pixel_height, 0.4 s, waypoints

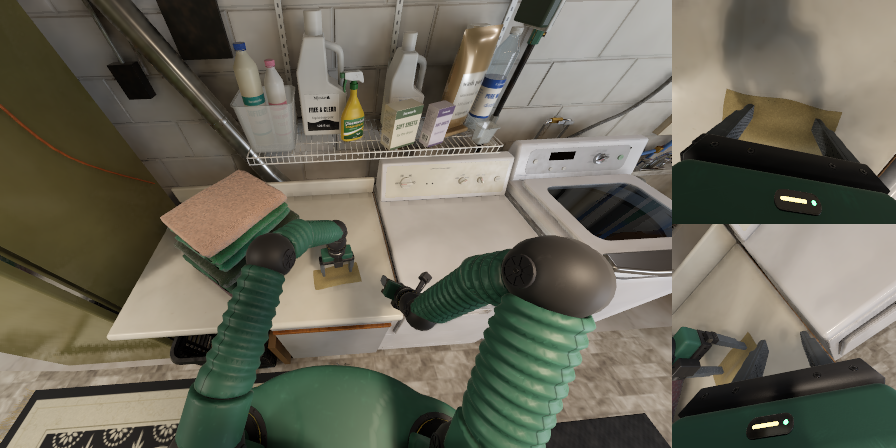R 186 734 361, -2 74 67, 91 29 -30, 56. L -10 824 461, 0 100 1, 98 0 18, 100. Base. Head 2 49. Camera 838, -1 75 66, 100 2 0

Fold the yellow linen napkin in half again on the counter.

R391282103 L336277012499504500501 B500500500
